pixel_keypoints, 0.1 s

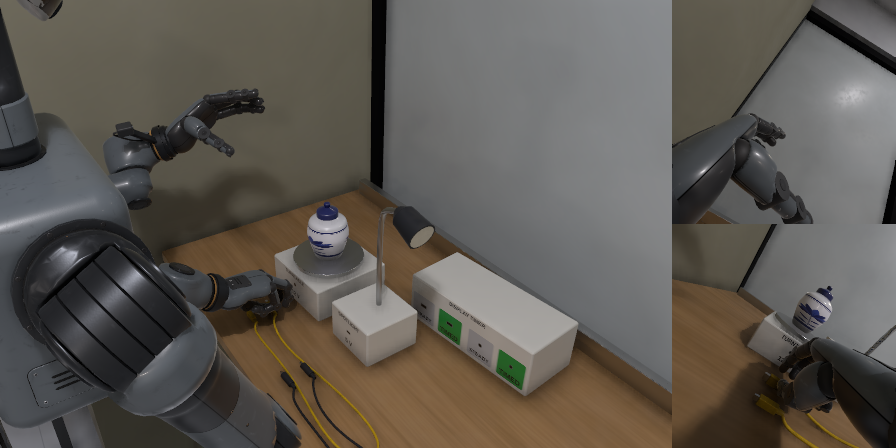R -135 164 1179, 28 66 69, 79 -57 23, 15, tips 20 53 118, 27 85 125, 6 85 124, -12 33 68. L -168 -178 1093, 93 21 -29, -32 86 -41, 96, tips 17 13 122, 29 -106 123, 6 -107 125, -18 -107 121. Base. Camera 766, -2 -86 -52

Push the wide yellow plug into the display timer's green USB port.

R405575503420641503437622504i500500500m500500500r500500500 L346332500392388500417311500t500500500i500500500m500500500 B500500500
